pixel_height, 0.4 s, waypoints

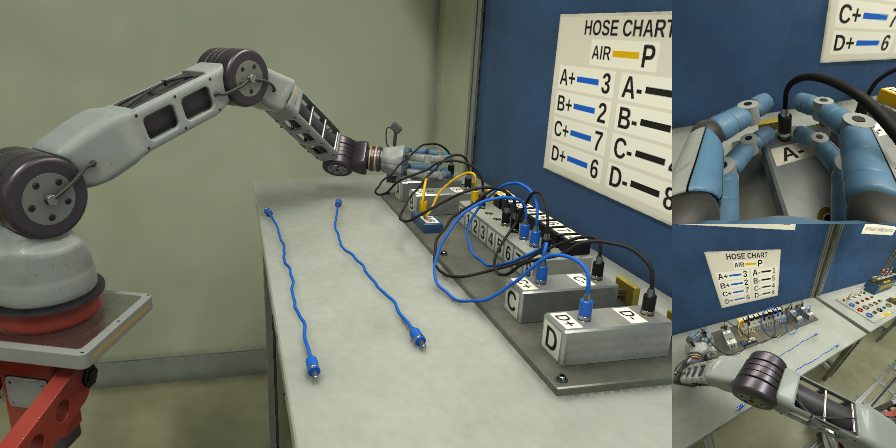R 256 312 1380, 98 5 -18, -18 -4 -98, 18, tips 19 -17 147, 18 16 146, -18 17 146, -18 -18 147. Base. Camera 402, 0 32 95, 100 0 0

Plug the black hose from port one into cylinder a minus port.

R448162094500500499501t500500500i500501500m500501500r500500500 B499500500
